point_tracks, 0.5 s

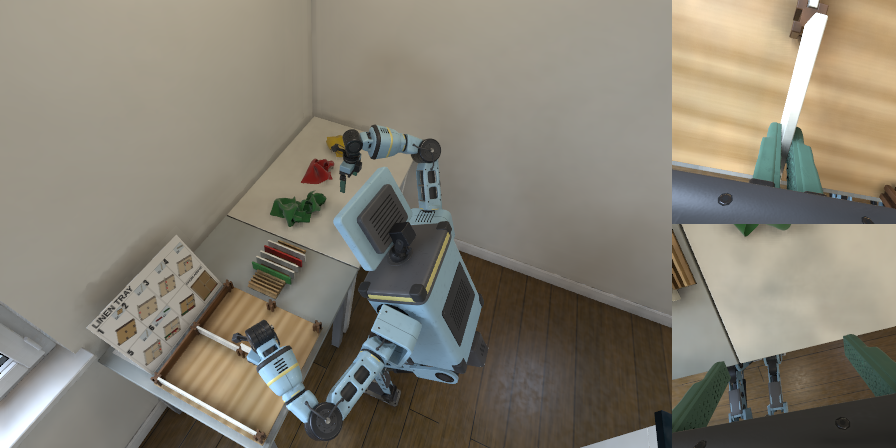R 55 -182 1551, -4 64 77, 45 -67 59, 110. L -251 469 1276, -9 62 78, 42 -69 60, 7. Base. Camera 2191, 4 -64 -77
0: (349.9, 158.4, 1.459)
1: (341.3, 189.7, 1.513)
2: (354.3, 171.2, 1.589)
10: (261.0, 344.1, 1.183)
11: (265.5, 353.1, 1.285)
12: (261.3, 360.1, 1.268)
base: (0.000, 0.000, 0.000)

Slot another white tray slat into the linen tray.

10: (261.2, 345.1, 1.188)
11: (265.1, 354.8, 1.288)
12: (262.1, 360.0, 1.276)
